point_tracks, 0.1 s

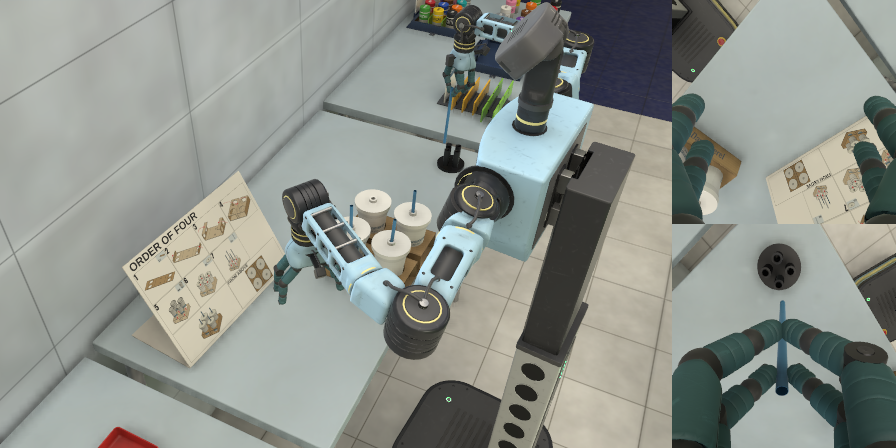R 365 -404 2019, -1 74 67, 43 60 -67, 0, tips 18 -8 131, 19 5 130, -19 9 131, -19 -12 131. L -55 124 1358, 0 75 66, -95 21 -24, 105, tips 18 60 131, 19 -60 131, -19 -60 131, -19 61 131. Base. Camera 1325, 0 -75 -66
0: (462.0, 52.1, 1.939)
1: (454.6, 87.1, 2.026)
2: (458.3, 90.2, 2.012)
3: (0.018, -0.008, 0.131)
4: (0.019, 0.005, 0.130)
5: (-0.019, 0.009, 0.131)
6: (-0.019, -0.012, 0.131)
10: (306.3, 241.0, 1.278)
11: (278.0, 291.7, 1.343)
12: (337.1, 277.5, 1.373)
13: (0.018, 0.060, 0.131)
14: (0.019, -0.060, 0.131)
15: (-0.019, -0.060, 0.131)
16: (-0.019, 0.061, 0.131)
base: (0.000, 0.000, 0.000)

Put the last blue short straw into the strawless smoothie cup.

0: (451.0, 54.3, 1.883)
1: (444.2, 90.3, 1.969)
2: (447.9, 93.5, 1.956)
3: (0.018, -0.006, 0.130)
4: (0.019, 0.002, 0.129)
5: (-0.019, 0.003, 0.129)
6: (-0.019, -0.006, 0.129)
10: (306.0, 241.1, 1.278)
11: (277.8, 291.8, 1.343)
12: (336.8, 277.5, 1.372)
